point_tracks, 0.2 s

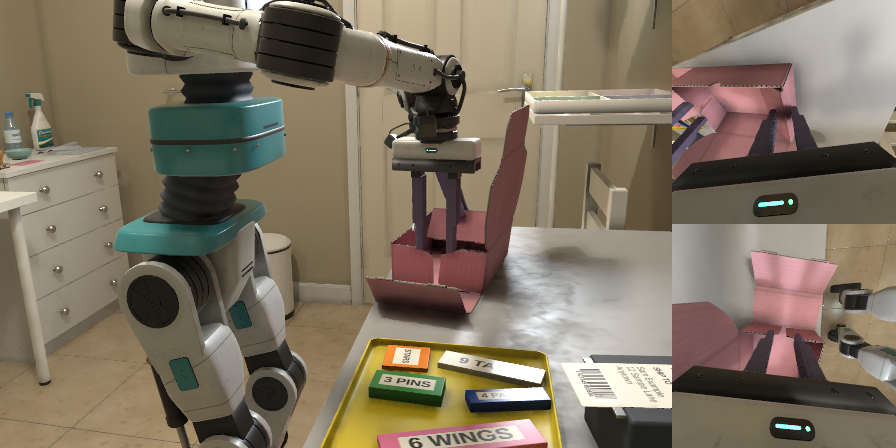R 160 30 950, 4 96 26, -90 -8 44, 38. L 242 -21 1148, 31 93 -19, 43 3 90, 27. Base. Camera 361, -4 -97 -26
0: (435.2, 167.4, 0.919)
1: (452.7, 243.1, 0.937)
2: (417.8, 239.8, 0.962)
10: (438.4, 155.7, 1.171)
11: (462.6, 212.6, 1.169)
12: (456.8, 211.4, 1.127)
base: (0.000, 0.000, 0.000)

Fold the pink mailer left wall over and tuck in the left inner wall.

0: (435.6, 173.3, 0.919)
1: (452.5, 249.1, 0.937)
2: (417.2, 245.2, 0.963)
10: (435.9, 162.3, 1.154)
11: (462.8, 217.7, 1.169)
12: (456.7, 220.7, 1.128)
